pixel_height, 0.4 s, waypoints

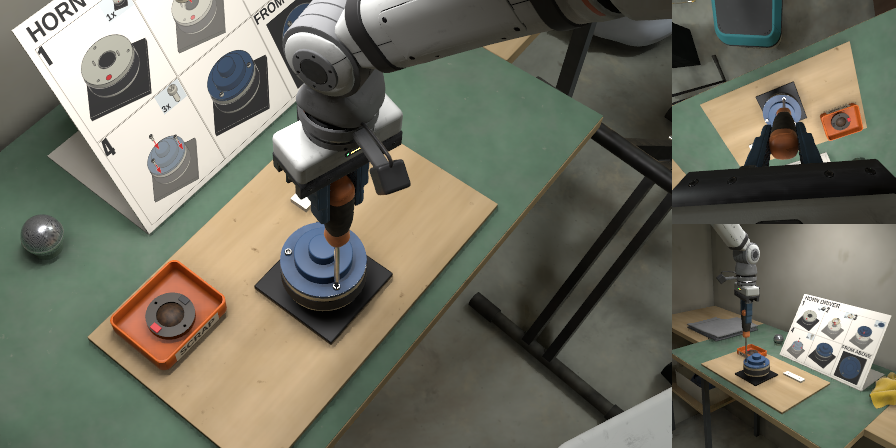R 6 768 515, 0 100 0, -83 0 -56, 29. Camera 1014, 1 84 54, 100 -1 0

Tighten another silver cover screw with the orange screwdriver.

R338202241501591499471
